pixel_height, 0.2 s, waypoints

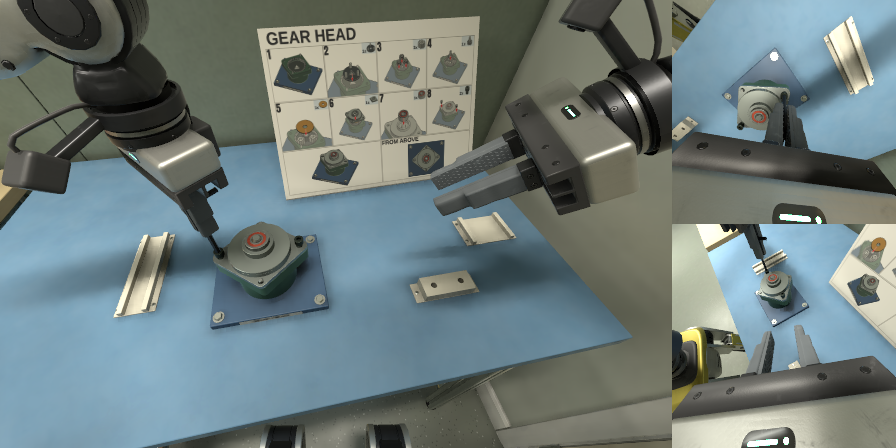R 115 186 211, -76 64 11, 15 0 99, 30. L -160 244 218, 0 100 0, -77 0 63, 5. Base. Camera 392, 0 75 66, 100 0 0

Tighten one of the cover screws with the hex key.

R446189206500500500500 L201219153500475500495 B500500500
